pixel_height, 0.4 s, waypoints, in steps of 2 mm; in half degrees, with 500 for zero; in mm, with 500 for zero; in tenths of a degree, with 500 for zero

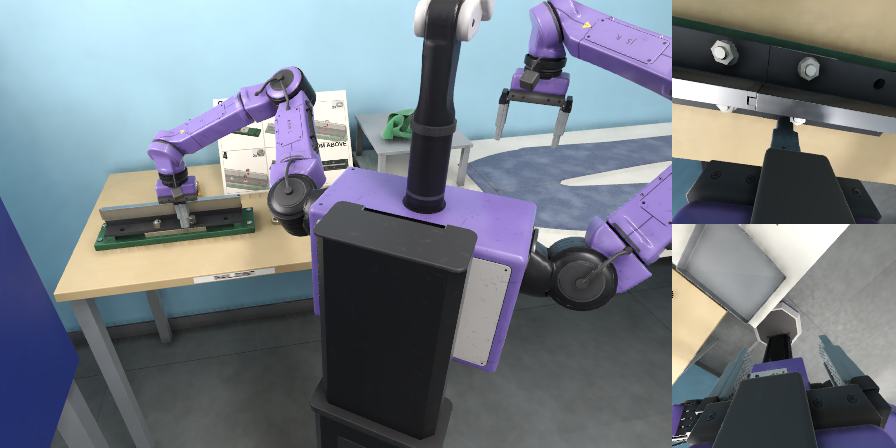R 371 358 833, 0 100 0, 91 0 -42, 94. L -409 667 1005, 1 100 0, 98 -1 18, 0. Base. Camera 1527, -1 56 83, 100 1 0

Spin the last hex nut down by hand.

R526136584 L179221430501500501501
